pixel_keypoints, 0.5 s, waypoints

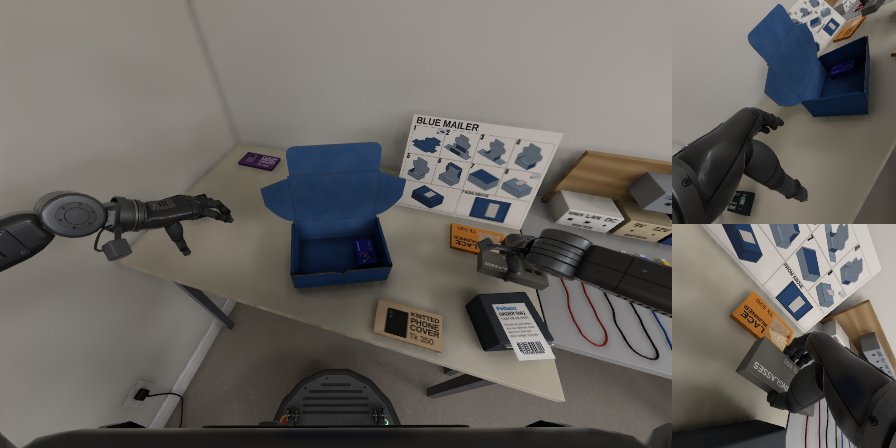R 442 108 609, 19 69 70, 35 -72 60, 53, tips 16 13 125, 21 81 126, 4 81 125, -12 81 122, -27 77 109. L -301 23 554, 15 52 84, -69 67 -29, 96, tips 15 13 123, 21 -104 125, 4 -106 125, -13 -106 121, -28 -105 102. Base. Head 0 49. Camera 1411, 0 -65 -76

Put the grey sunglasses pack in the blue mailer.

R650475396638544418635514411t499518497i500489499m500495499r500498500l500501500 L335468500t500500500i500498500l500500500 B500500500 E500500
